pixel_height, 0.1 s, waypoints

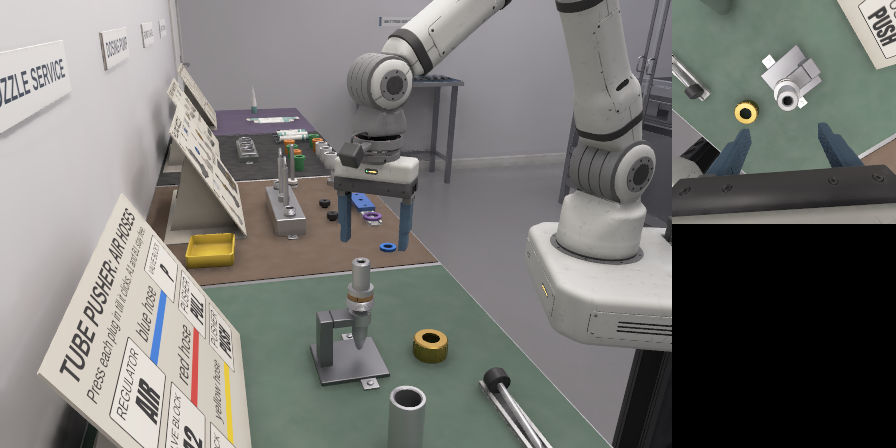R 57 310 724, 0 100 0, -93 0 36, 78. Base. Camera 508, 0 37 93, 100 0 0

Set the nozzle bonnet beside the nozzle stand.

R364238203501493500500 B500500500
